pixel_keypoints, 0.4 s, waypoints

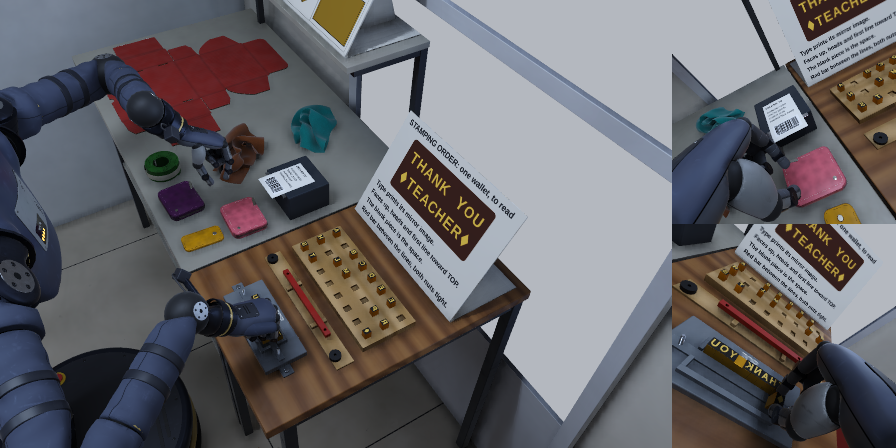R -141 214 1176, 11 63 77, 86 -45 24, 3, tips 15 34 124, 16 59 125, 6 45 62, -10 42 56, -22 42 51. L -265 -105 1354, 12 81 57, -87 36 -34, 11, tips 15 -28 124, 15 -65 125, 6 -44 74, -10 -40 66, -22 -39 59. Camera 1061, 0 -68 -73

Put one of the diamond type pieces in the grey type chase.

R415614503423668503432661502t501511497i502490496m500500500r500500500l501499500 L370357500375433499390424501t500500500i500499500m500500500r500500499l500500500
